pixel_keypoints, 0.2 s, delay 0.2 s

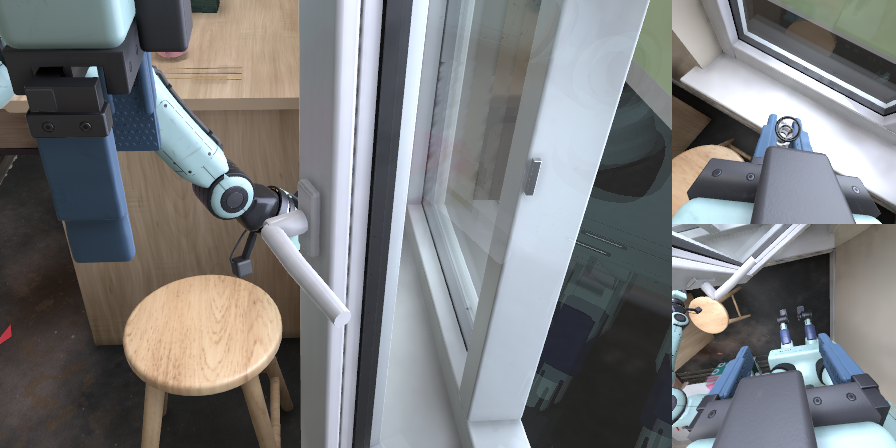R -118 -25 372, -3 80 60, 8 61 -79, 94. L 0 32 1035, 65 35 67, 44 55 -71, 21. Camera 1377, 3 -80 -60

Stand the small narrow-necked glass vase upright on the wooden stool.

R240114500 L372479542431519555425509539
